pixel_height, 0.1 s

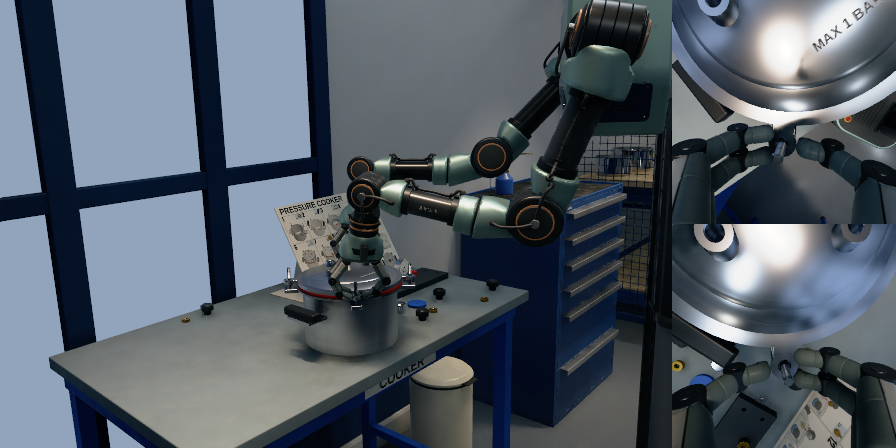R 28 406 1471, -13 98 -15, -99 -12 9, 20, tips 0 -21 130, 12 17 132, -12 16 132. L 26 407 1192, -12 98 15, 99 11 9, 20, tips 0 20 129, 12 -17 131, -12 -18 132. Base. Camera 556, -1 20 98, 100 4 0

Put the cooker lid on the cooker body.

R352261149500500500510t500494500i500507500m500507499 L356297148500500500511t500506500i500492499m500493499 B500500500
